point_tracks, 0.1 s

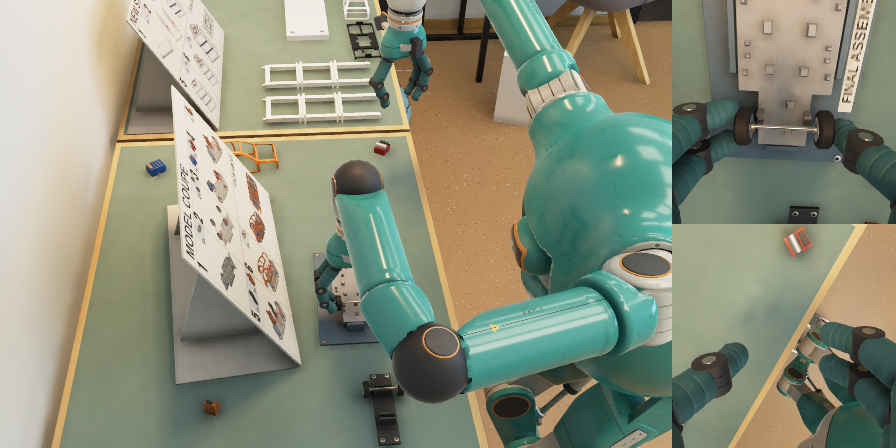R 117 -240 1494, -1 74 67, 83 -37 42, 45, tips 0 -32 145, 12 30 146, -12 30 146. L 29 120 1290, 0 75 67, 100 -5 7, 56, tips 0 37 145, 12 -36 146, -12 -36 146. Base. Camera 1002, 1 -74 -67
0: (402.4, 36.0, 1.414)
1: (384.1, 99.4, 1.480)
2: (411.8, 88.8, 1.507)
3: (0.000, -0.032, 0.145)
4: (0.012, 0.030, 0.146)
5: (-0.012, 0.030, 0.146)
10: (354.7, 243.2, 1.210)
11: (376.6, 296.3, 1.292)
12: (329.7, 299.2, 1.287)
13: (0.000, 0.037, 0.145)
14: (0.012, -0.036, 0.146)
15: (-0.012, -0.036, 0.146)
base: (0.000, 0.000, 0.000)

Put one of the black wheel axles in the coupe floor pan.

0: (402.4, 35.9, 1.414)
1: (384.1, 99.4, 1.480)
2: (411.9, 88.8, 1.508)
4: (0.012, 0.031, 0.147)
5: (-0.012, 0.031, 0.147)
10: (354.5, 244.8, 1.212)
11: (371.9, 298.0, 1.294)
12: (334.2, 300.3, 1.290)
13: (0.000, 0.030, 0.144)
14: (0.012, -0.030, 0.146)
15: (-0.012, -0.030, 0.146)
